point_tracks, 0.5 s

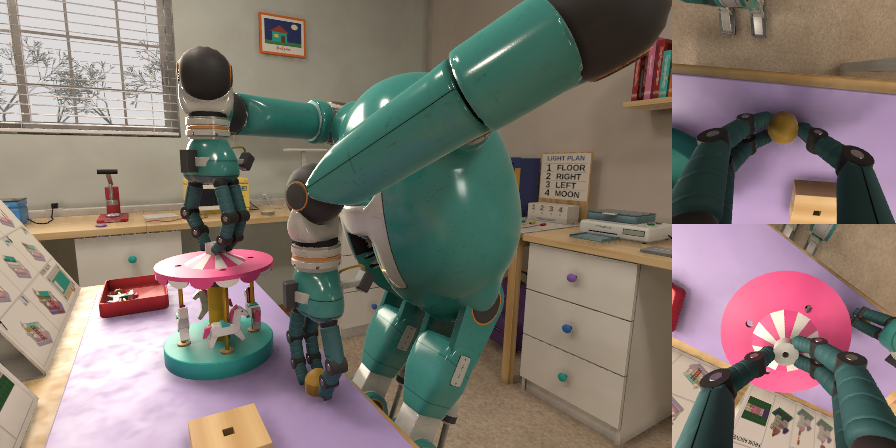R -180 26 575, 0 99 16, 87 8 -48, 17, tips 0 -18 146, 12 17 146, -12 17 146. L -23 196 497, 0 99 17, 48 14 -87, 26, tips 0 22 145, 12 -21 147, -12 -20 147. Base. Camera 298, 0 -99 -16
0: (208.6, 157.8, 0.555)
1: (203.7, 239.1, 0.584)
2: (222.1, 241.7, 0.566)
3: (0.000, -0.018, 0.146)
4: (0.012, 0.017, 0.146)
5: (-0.012, 0.017, 0.146)
10: (315.8, 286.2, 0.477)
11: (324.9, 385.6, 0.477)
12: (309.3, 368.2, 0.516)
13: (0.000, 0.022, 0.145)
14: (0.012, -0.021, 0.147)
15: (-0.012, -0.020, 0.147)
base: (0.000, 0.000, 0.000)

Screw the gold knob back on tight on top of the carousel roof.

0: (209.7, 176.3, 0.559)
1: (208.2, 256.7, 0.584)
2: (219.3, 258.6, 0.573)
3: (0.000, -0.003, 0.140)
4: (0.012, 0.006, 0.143)
5: (-0.012, 0.004, 0.140)
10: (315.8, 286.7, 0.477)
11: (322.1, 382.9, 0.484)
12: (312.0, 371.7, 0.509)
13: (0.000, 0.006, 0.140)
14: (0.012, -0.007, 0.142)
15: (-0.012, -0.008, 0.142)
